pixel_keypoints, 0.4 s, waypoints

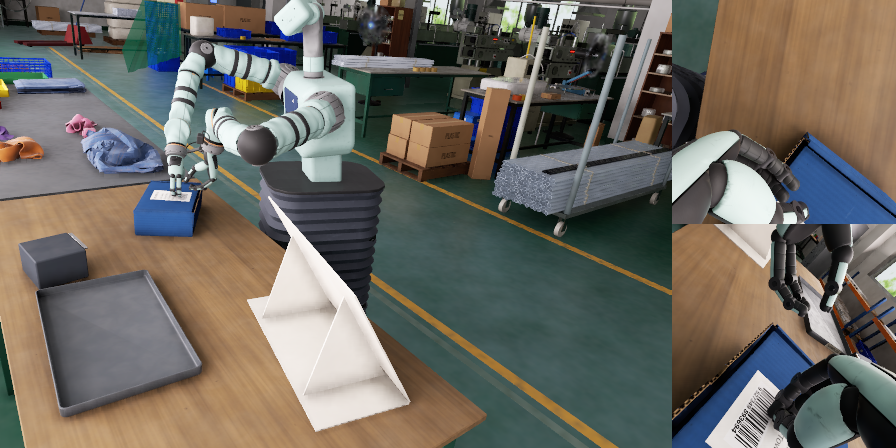R -489 -94 1517, -9 92 39, 11 39 -91, 0, tips 13 44 98, 18 46 103, 4 44 101. L -424 -119 1421, -86 49 15, -51 -77 -38, 10, tips 13 -28 104, 18 -51 105, 3 -51 105. Base. Camera 1462, 10 -91 -40

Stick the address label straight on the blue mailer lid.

R336397499338451502337456496t500485507i500504503m500506504 L388406500350429499358446501t501500500i500500500m500500500 B500500500
